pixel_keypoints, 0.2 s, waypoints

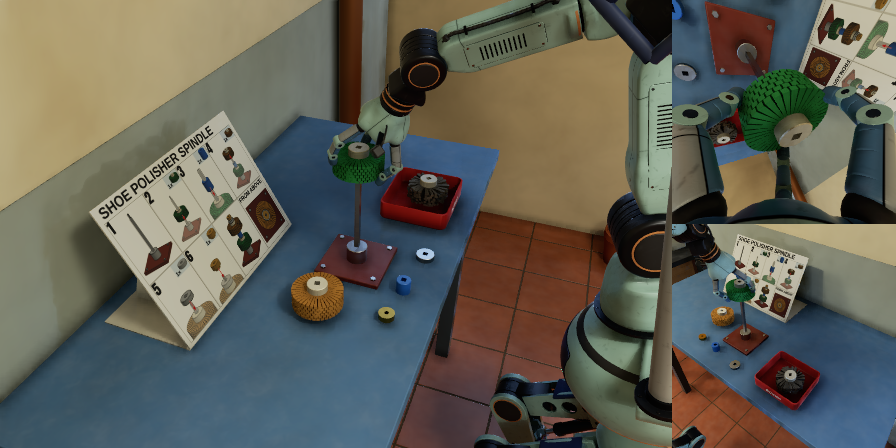R 46 -124 1149, -36 54 76, -67 -71 19, 94, tips 0 -55 147, 48 26 147, -48 27 147. Camera 815, 0 -82 -58

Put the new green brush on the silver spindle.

R550346507541436507506382505t500516499i478487497m521487498
